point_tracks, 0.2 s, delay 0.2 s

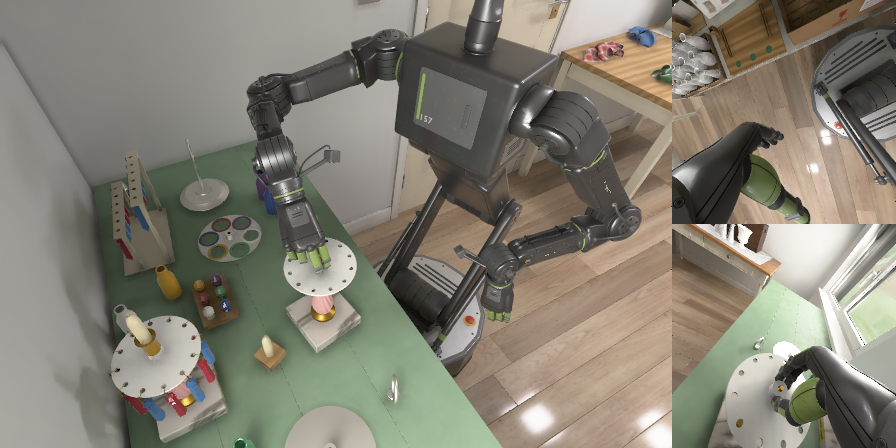R -37 71 812, 14 69 71, 32 65 -69, 16, tips 15 32 124, 24 64 125, 7 61 125, -10 43 56, -22 42 51. L 449 188 1097, 61 6 79, 30 -94 -16, 96, tips 15 12 123, 21 -106 124, 4 -106 125, -13 -107 122, -28 -104 102. Base. Camera 1630, -1 -69 -73
0: (305.5, 216.5, 0.726)
1: (314.3, 251.8, 0.824)
2: (319.4, 264.5, 0.799)
3: (0.015, 0.032, 0.124)
4: (0.024, 0.064, 0.125)
5: (0.007, 0.061, 0.125)
6: (-0.010, 0.043, 0.056)
7: (-0.022, 0.042, 0.051)
10: (485.8, 295.6, 1.002)
11: (507.4, 272.4, 1.088)
12: (491.9, 311.3, 1.106)
13: (0.015, 0.012, 0.123)
14: (0.021, -0.106, 0.124)
15: (0.004, -0.106, 0.125)
16: (-0.013, -0.107, 0.122)
17: (-0.028, -0.104, 0.102)
base: (0.000, 0.000, 0.000)

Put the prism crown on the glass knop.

0: (306.1, 218.6, 0.730)
1: (315.8, 256.1, 0.823)
2: (318.8, 263.4, 0.808)
3: (0.017, 0.039, 0.122)
4: (0.023, 0.060, 0.124)
5: (0.006, 0.058, 0.124)
6: (-0.011, 0.042, 0.056)
7: (-0.021, 0.041, 0.052)
10: (485.9, 295.6, 1.002)
11: (507.5, 272.4, 1.088)
12: (492.0, 311.3, 1.106)
